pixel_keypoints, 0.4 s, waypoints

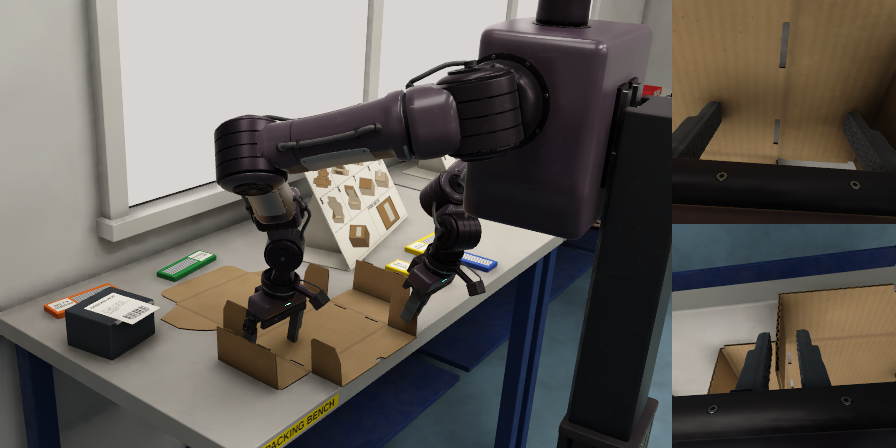R 147 171 1485, -35 76 55, -62 25 -74, 22. L -120 227 1411, -15 89 44, -62 26 -74, 110. Base. Camera 737, 4 -93 -36

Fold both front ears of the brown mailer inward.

R599563501576627496570632507 L442607503409709501459669504 B500500500
